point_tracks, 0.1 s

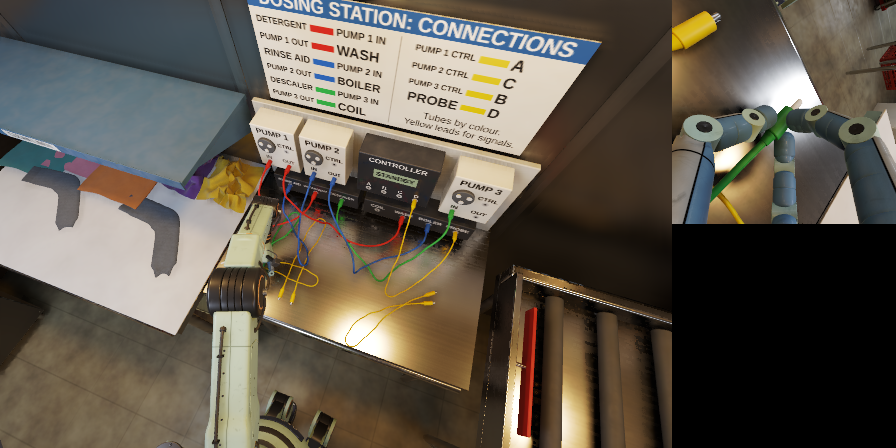R -262 188 1016, -20 93 31, -94 -10 -33, 12, tips 0 -15 146, 9 6 144, -13 8 146. Base. Camera 1909, -2 -48 -88
0: (258.3, 247.8, 0.979)
1: (258.6, 281.7, 1.021)
2: (248.5, 281.3, 1.011)
3: (0.000, -0.015, 0.146)
4: (0.009, 0.006, 0.144)
5: (-0.013, 0.008, 0.146)
base: (0.000, 0.000, 0.000)

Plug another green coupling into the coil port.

0: (268.9, 252.3, 0.969)
1: (267.0, 286.5, 1.009)
2: (260.7, 286.3, 1.002)
3: (0.000, -0.012, 0.145)
4: (0.010, 0.006, 0.145)
5: (-0.011, 0.004, 0.145)
